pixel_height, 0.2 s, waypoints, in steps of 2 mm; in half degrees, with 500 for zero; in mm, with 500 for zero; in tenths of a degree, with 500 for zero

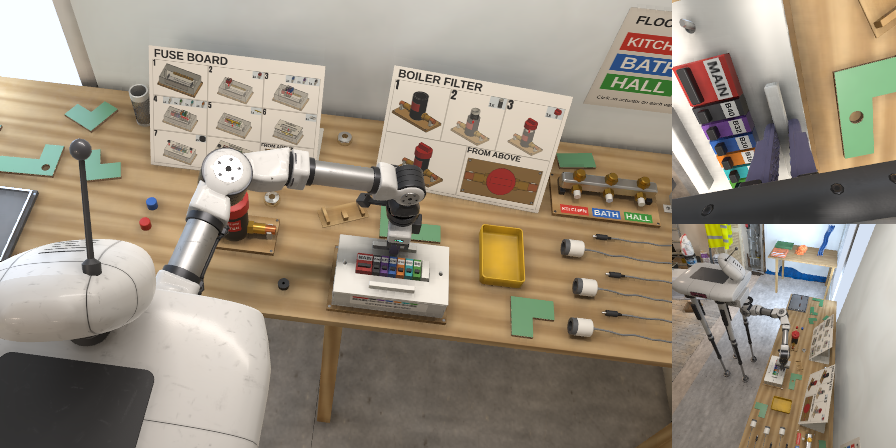R 196 1296 822, 0 100 -1, 11 1 99, 12. Base. Camera 2237, 4 83 56, 100 -5 0

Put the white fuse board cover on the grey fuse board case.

R393245468499500500488 B500500500
